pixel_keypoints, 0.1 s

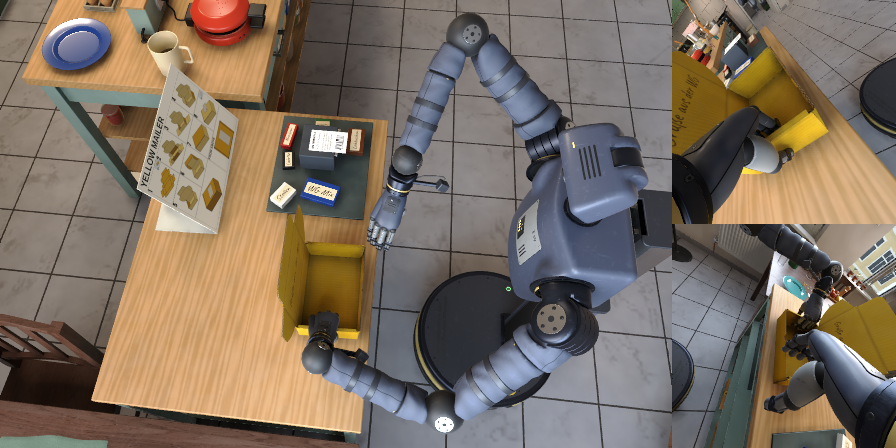R 147 21 1405, 2 44 90, -41 82 -39, 80, tips 15 -1 125, 21 94 126, 4 94 126, -13 95 122, -28 96 107. L -12 296 1421, 3 43 90, -10 90 -42, 4, tips 16 -39 123, 22 -58 125, 4 -58 124, -13 -59 121, -28 -58 109. Base. Camera 2304, -3 -43 -90

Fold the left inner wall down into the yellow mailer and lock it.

R557480500560490499548532501t500500500i500500500m500499500r500499500l500500500 L490643501491665502492656500t501476489i499515494m500506498r500502499l501501500 B500500500
